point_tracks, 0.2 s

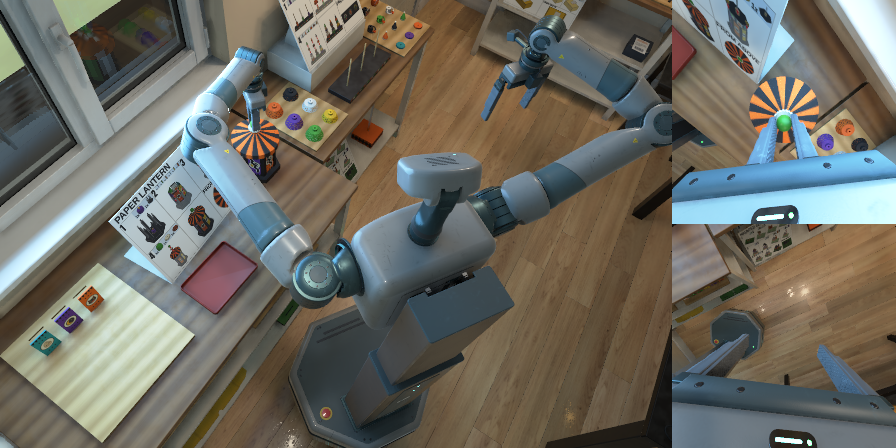R 487 -331 1411, -9 49 86, 90 -32 28, 128. L -267 -329 1601, -9 49 87, -39 -82 42, 26. Base. Camera 1490, 9 -49 -87
0: (521.9, 76.6, 1.307)
1: (483.2, 114.6, 1.390)
2: (524.8, 101.5, 1.432)
10: (251.1, 95.8, 1.497)
11: (250.9, 116.9, 1.611)
12: (255.4, 127.3, 1.592)
base: (0.000, 0.000, 0.000)

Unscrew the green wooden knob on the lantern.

0: (522.1, 76.7, 1.307)
1: (483.4, 114.7, 1.390)
2: (525.0, 101.5, 1.431)
10: (251.4, 95.8, 1.497)
11: (250.9, 120.7, 1.603)
12: (255.9, 123.7, 1.599)
